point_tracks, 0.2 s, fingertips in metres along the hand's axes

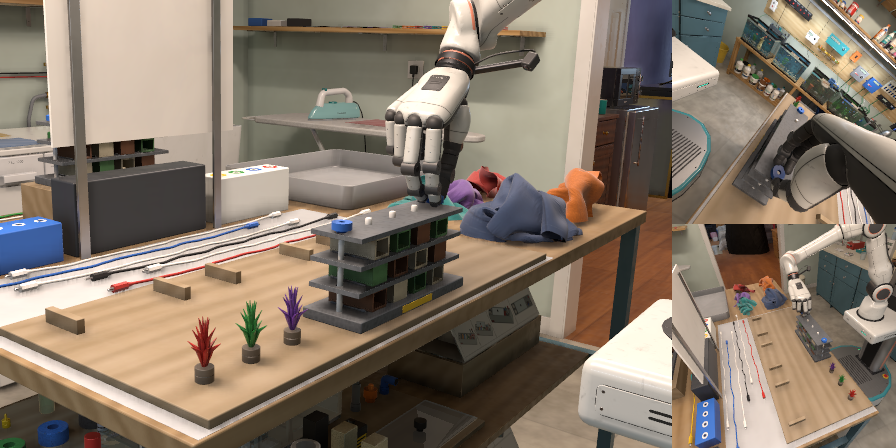R 154 -52 1212, -4 97 23, -59 17 -79, 17, tips 21 46 176, 34 86 178, 9 82 177, -14 58 90, -30 56 82. Base. Camera 1233, 3 -97 -23
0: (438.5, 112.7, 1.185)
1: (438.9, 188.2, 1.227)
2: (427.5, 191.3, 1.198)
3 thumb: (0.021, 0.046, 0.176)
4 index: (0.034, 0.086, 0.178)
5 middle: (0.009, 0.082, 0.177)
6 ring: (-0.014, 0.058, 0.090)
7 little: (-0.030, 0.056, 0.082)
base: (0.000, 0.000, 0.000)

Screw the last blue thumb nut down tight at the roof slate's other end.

0: (438.3, 113.2, 1.185)
1: (437.5, 189.4, 1.220)
2: (428.8, 190.9, 1.205)
3 thumb: (0.023, 0.059, 0.173)
4 index: (0.032, 0.078, 0.176)
5 middle: (0.009, 0.078, 0.175)
6 ring: (-0.014, 0.058, 0.086)
7 little: (-0.029, 0.057, 0.078)
